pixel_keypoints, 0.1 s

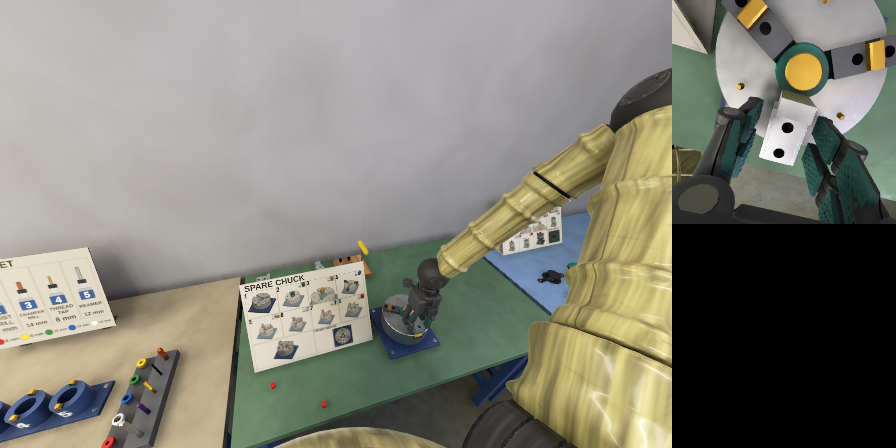R 273 330 763, 0 83 56, 97 -14 22, 52. Base. Camera 832, 0 -82 -57

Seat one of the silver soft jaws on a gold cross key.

R587610501568647499589639502 B500500500
